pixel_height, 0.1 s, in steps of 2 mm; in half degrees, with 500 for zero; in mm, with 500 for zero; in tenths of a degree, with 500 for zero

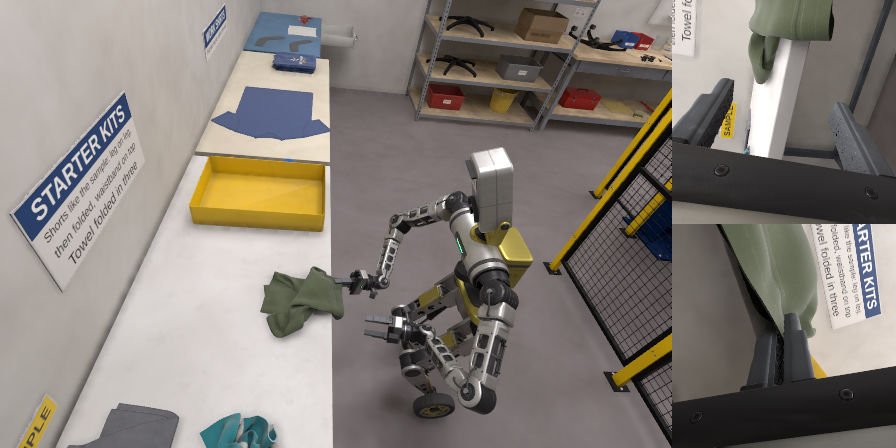R 132 1214 939, -95 -21 -25, 21 -98 5, 3. L 245 1188 730, -97 13 19, 12 99 -2, 80. Base. Camera 2010, 7 68 73, 99 -11 0

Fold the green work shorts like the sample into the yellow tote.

R335282397500500500497 L366323408501500504505 B500500500
